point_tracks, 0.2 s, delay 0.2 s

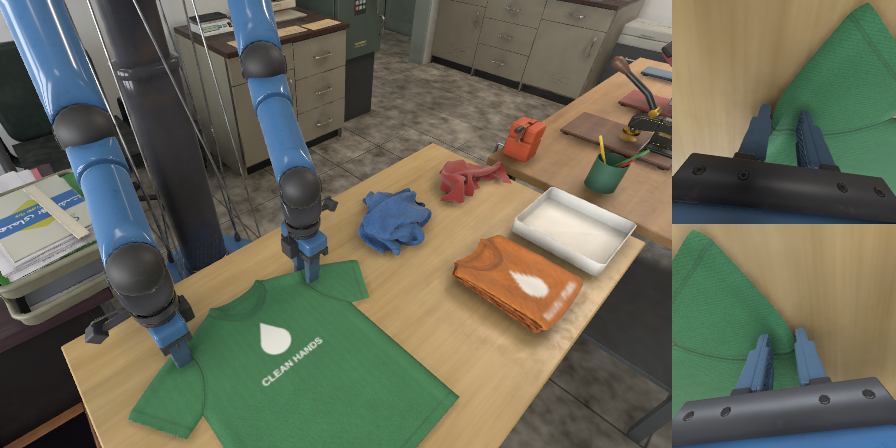R -283 231 696, 0 75 66, -67 -49 56, 27. L -65 103 842, 0 75 66, 66 49 -56, 31. Base. Camera 650, 0 -75 -66
0: (157.6, 311.3, 0.616)
1: (183.9, 360.3, 0.682)
2: (172.4, 342.5, 0.709)
10: (302.3, 229.3, 0.762)
11: (312.7, 276.7, 0.827)
12: (298.1, 263.5, 0.856)
base: (0.000, 0.000, 0.000)

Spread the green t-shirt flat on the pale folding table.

0: (158.6, 312.7, 0.620)
1: (184.8, 361.6, 0.685)
2: (172.3, 342.3, 0.714)
10: (302.3, 230.4, 0.763)
11: (312.3, 276.9, 0.830)
12: (298.6, 264.5, 0.857)
